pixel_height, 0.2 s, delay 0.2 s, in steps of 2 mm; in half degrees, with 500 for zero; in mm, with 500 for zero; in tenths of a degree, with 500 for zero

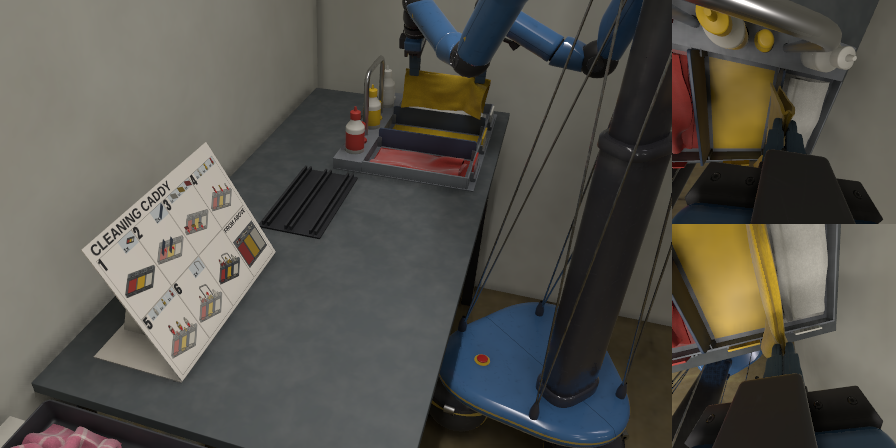R 429 692 1805, 7 97 23, 28 -24 93, 5. L 240 690 1863, 7 97 23, 28 -24 93, 7. Base. Camera 1708, 0 56 83, 100 0 0

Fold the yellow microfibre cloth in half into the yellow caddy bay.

R481073509501503500499 L416065509501503501499 B500500500
